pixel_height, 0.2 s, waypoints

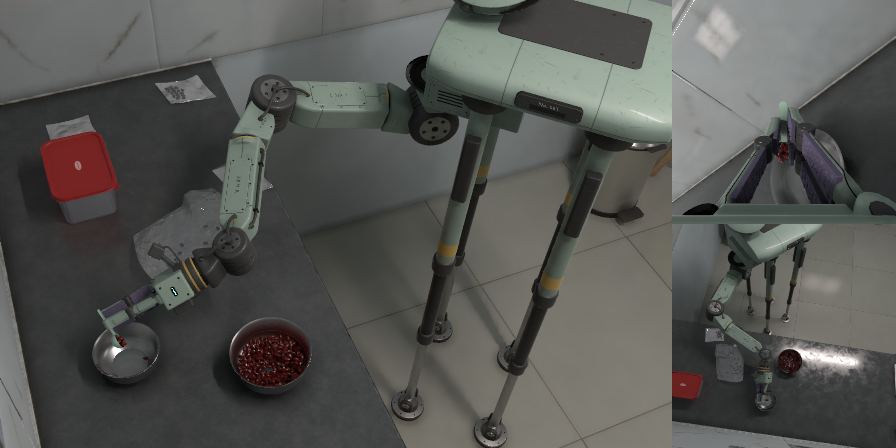R -342 1210 816, -85 28 -44, -18 64 75, 8. Camera 1325, 3 75 66, 100 -4 0

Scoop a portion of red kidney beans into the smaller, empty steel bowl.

R114318116491501517498
